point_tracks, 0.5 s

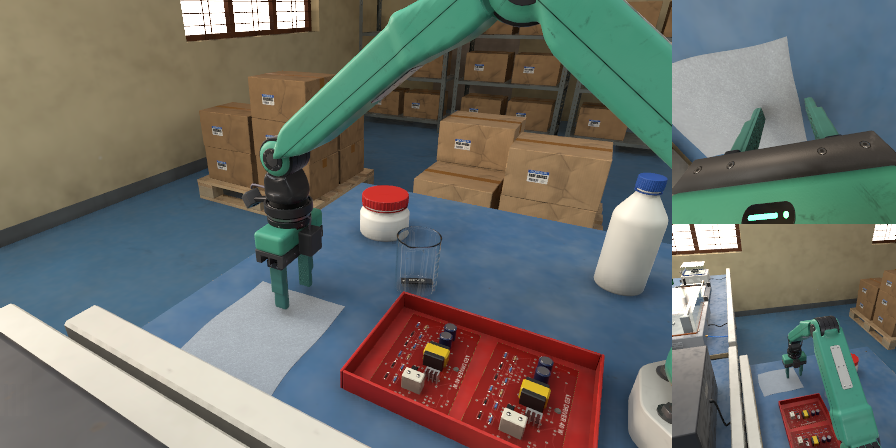R -66 102 685, 1 90 44, 48 -40 79, 57. Camera 419, -1 -90 -44
0: (288.6, 219.2, 0.632)
1: (279.2, 301.0, 0.655)
2: (306.1, 275.9, 0.715)

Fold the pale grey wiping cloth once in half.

0: (289.5, 225.2, 0.636)
1: (280.1, 306.2, 0.659)
2: (306.7, 280.9, 0.719)
